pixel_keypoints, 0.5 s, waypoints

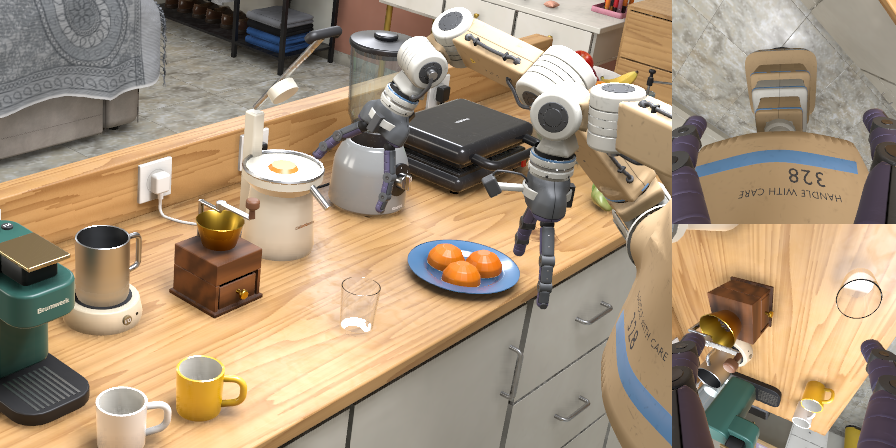R 25 -78 1896, -49 77 41, 70 62 -34, 126, tips 0 -74 146, 0 74 147. L 269 65 1542, -9 90 43, -6 -44 90, 126, tips 0 75 146, 0 -74 147. Camera 1009, 10 -90 -43

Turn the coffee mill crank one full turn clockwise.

R525331487445360464508447505t500500500i500500500 L708451500682533500704608500
